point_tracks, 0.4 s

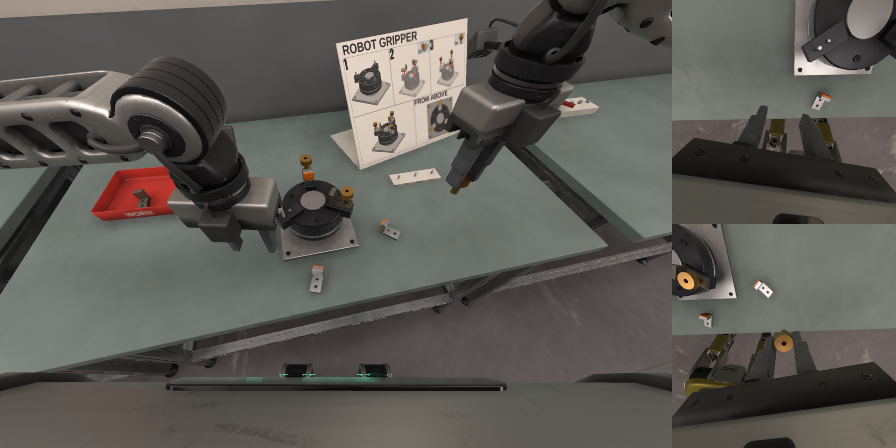R 189 -73 330, 0 58 82, 92 -32 23, 24. L -129 30 351, -1 57 82, 100 4 -2, 45. Base. Head 0 55. Camera 1300, 0 -57 -82
0: (518.3, 85.8, 0.231)
1: (451.6, 177.6, 0.325)
2: (475.2, 169.6, 0.335)
10: (221.3, 188.6, 0.252)
11: (273.6, 242.8, 0.350)
12: (232.1, 241.2, 0.351)
base: (0.000, 0.000, 0.000)
head: (0.001, 0.961)

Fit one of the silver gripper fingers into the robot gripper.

0: (518.6, 85.4, 0.231)
1: (453.3, 176.9, 0.325)
2: (473.8, 169.9, 0.334)
10: (288.8, 211.8, 0.277)
11: (320.2, 257.5, 0.374)
12: (281.9, 253.6, 0.378)
